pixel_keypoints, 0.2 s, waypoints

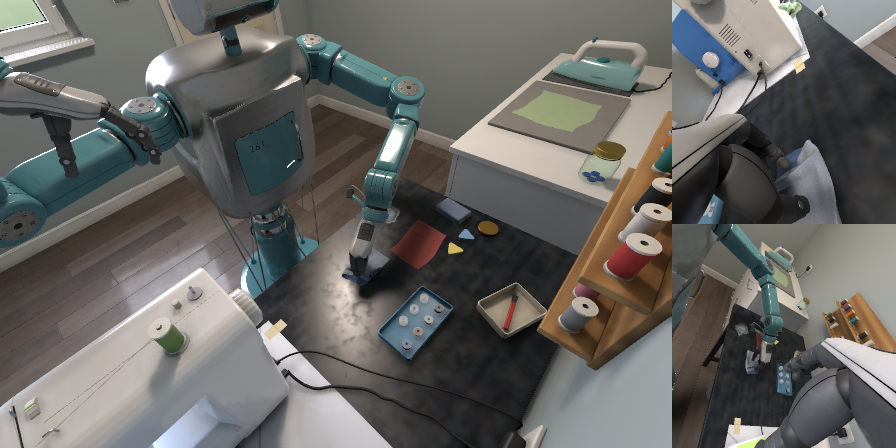R -334 -94 471, 8 70 71, 96 -25 14, 96, tips 15 -12 123, 21 106 124, 4 106 125. L 68 109 827, 9 70 71, 41 -68 61, 21, tips 15 -22 124, 15 -72 125, 7 -43 75. Camera 693, -9 -70 -71

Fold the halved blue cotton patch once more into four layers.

R221283500t500500500i500500500m500500500 L524507487528547485523560491t500500500m500500500
